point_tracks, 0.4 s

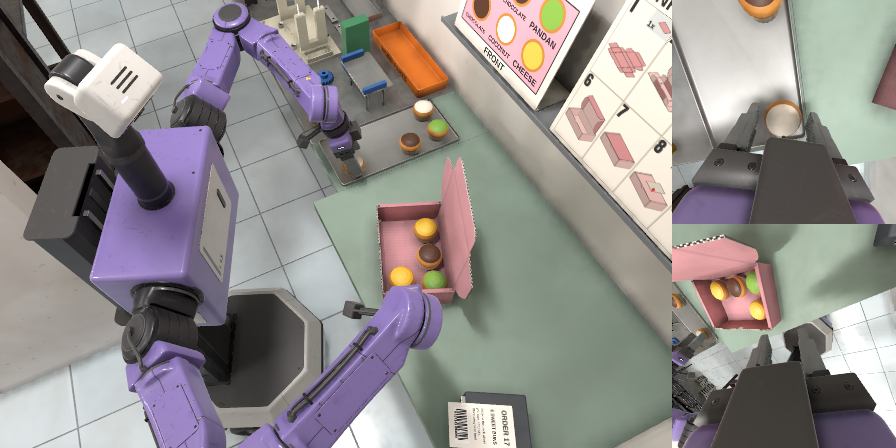R 129 163 871, 13 15 98, 7 98 -17, 40. L 48 -168 1229, 37 46 80, 6 85 -52, 67. Base. Camera 1018, -8 -52 -85
0: (407.4, 315.2, 0.754)
1: (404.8, 296.3, 0.876)
2: (408.0, 329.9, 0.866)
10: (336.5, 128.0, 1.133)
11: (355.4, 170.9, 1.206)
12: (352.6, 144.1, 1.252)
base: (0.000, 0.000, 0.000)

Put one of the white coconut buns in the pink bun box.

0: (407.2, 315.2, 0.754)
1: (404.7, 296.4, 0.876)
2: (407.9, 329.9, 0.866)
10: (337.6, 135.2, 1.155)
11: (356.1, 176.9, 1.228)
12: (353.4, 150.4, 1.274)
